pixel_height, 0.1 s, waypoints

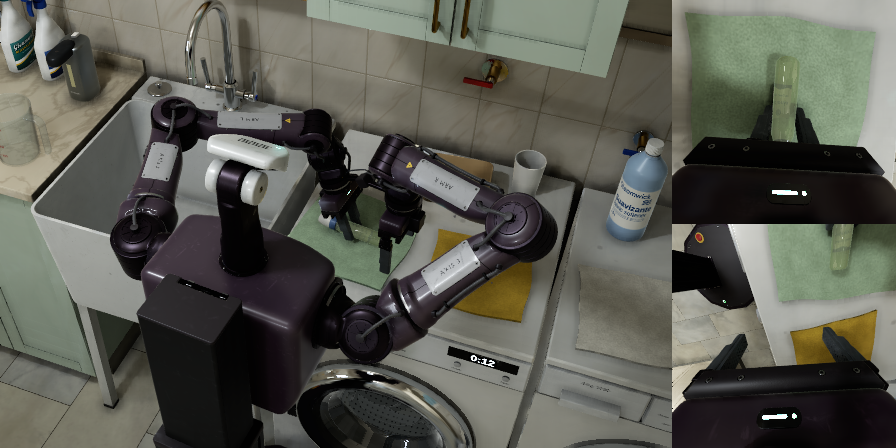R 144 1220 1159, 0 100 0, 46 0 89, 110. L 58 1337 1329, 30 94 -16, -46 0 -89, 31. Base. Camera 1361, 1 70 71, 100 -1 0

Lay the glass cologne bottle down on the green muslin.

R396248142500500501500 L352230022500500500493 B500500500
